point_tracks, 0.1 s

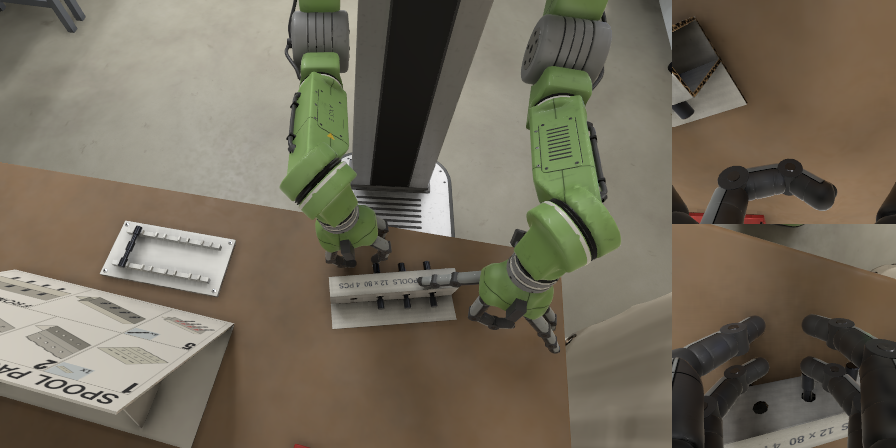R 46 47 720, 27 40 88, 96 -18 -21, 26, tips 19 -21 147, 18 21 147, -18 21 146, -18 -20 147. L 239 153 655, -9 58 81, 95 30 -11, 126, tips 18 99 131, 18 -111 121, -18 22 97, -18 103 128. Base. Camera 692, -1 -45 -89
0: (343.9, 222.7, 0.615)
1: (348.3, 251.8, 0.725)
2: (373.6, 247.4, 0.715)
3: (0.019, -0.021, 0.147)
4: (0.018, 0.021, 0.147)
5: (-0.018, 0.021, 0.146)
6: (-0.018, -0.020, 0.147)
10: (516.9, 283.3, 0.558)
11: (529.1, 332.8, 0.647)
12: (439.1, 303.5, 0.663)
13: (0.018, 0.099, 0.131)
14: (0.018, -0.111, 0.121)
15: (-0.018, 0.022, 0.097)
16: (-0.018, 0.103, 0.128)
base: (0.000, 0.000, 0.000)

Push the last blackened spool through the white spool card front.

0: (344.3, 224.0, 0.614)
1: (348.5, 253.1, 0.724)
2: (374.1, 248.6, 0.714)
5: (-0.018, 0.020, 0.146)
6: (-0.018, -0.021, 0.147)
10: (512.0, 282.7, 0.566)
11: (528.9, 332.5, 0.651)
12: (438.6, 304.2, 0.674)
14: (0.018, -0.094, 0.136)
15: (-0.018, 0.021, 0.097)
